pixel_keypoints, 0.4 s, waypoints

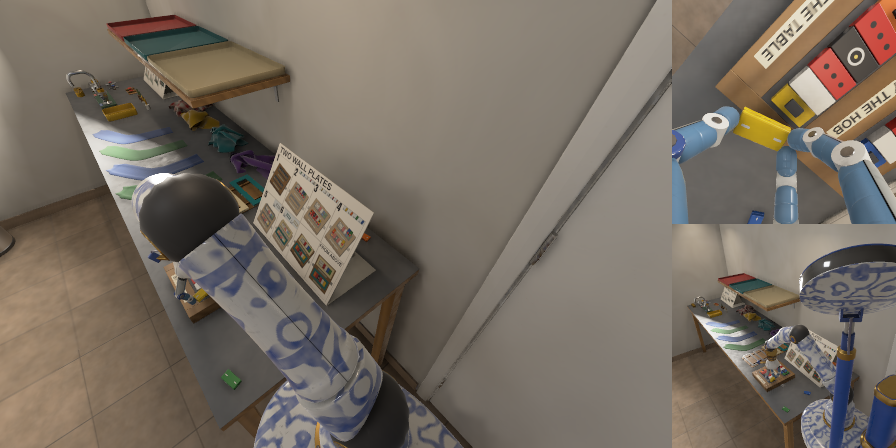R -333 159 774, 0 68 73, 55 -61 57, 32, tips 0 -50 147, 9 7 148, -8 7 147. Base. Head -39 45. Camera 743, 0 -71 -70

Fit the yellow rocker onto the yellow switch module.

R360541531367588534383575521t500504500i501499500m499498500 B500500500
